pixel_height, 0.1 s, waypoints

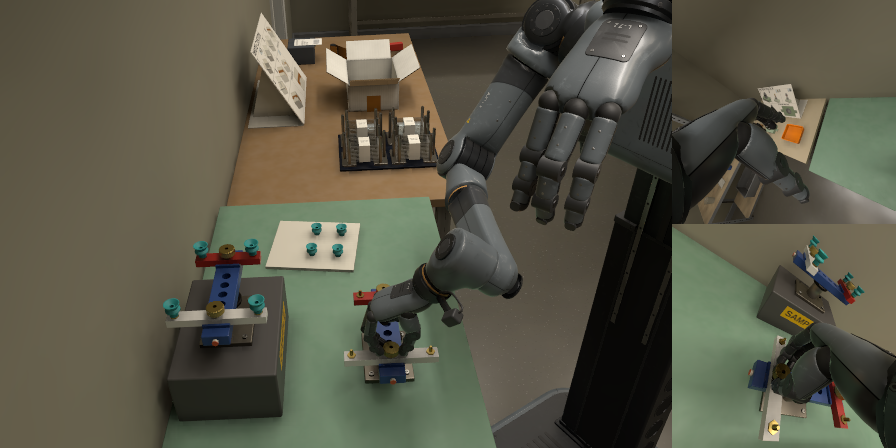R 61 765 717, 1 100 -1, -97 1 26, 21, tips 16 27 123, 25 65 124, 6 64 125, -14 43 56. L 192 286 471, 0 100 -1, 65 0 76, 96, tips 17 13 122, 29 -106 123, 6 -107 125, -18 -107 121. Base. Camera 875, -2 58 82, 100 4 0

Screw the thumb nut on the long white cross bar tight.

R391346111500486500502t500499500i500502500m500502500r500500500 L563172589500501500500 B500500500
